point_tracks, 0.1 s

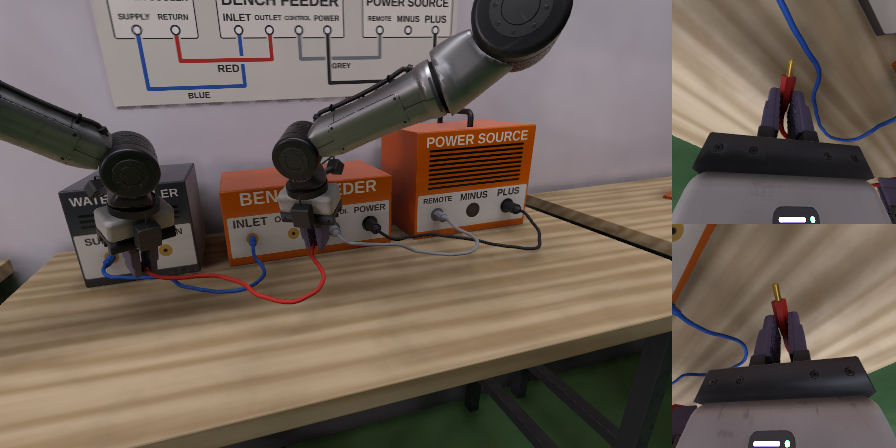R -35 25 672, 12 81 58, 95 7 -29, 13. L -315 63 596, -18 84 51, 67 -27 69, 13. Base. Camera 351, -4 -94 -34
0: (305.0, 179.3, 0.602)
1: (307.5, 236.1, 0.677)
2: (324.7, 237.6, 0.667)
10: (132.7, 196.7, 0.534)
11: (150.7, 258.4, 0.607)
12: (129.3, 265.6, 0.584)
base: (0.000, 0.000, 0.000)

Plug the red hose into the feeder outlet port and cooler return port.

0: (297.7, 176.9, 0.617)
1: (300.8, 233.2, 0.690)
2: (311.3, 233.3, 0.687)
10: (137.0, 191.5, 0.555)
11: (154.1, 252.3, 0.626)
12: (141.2, 255.6, 0.614)
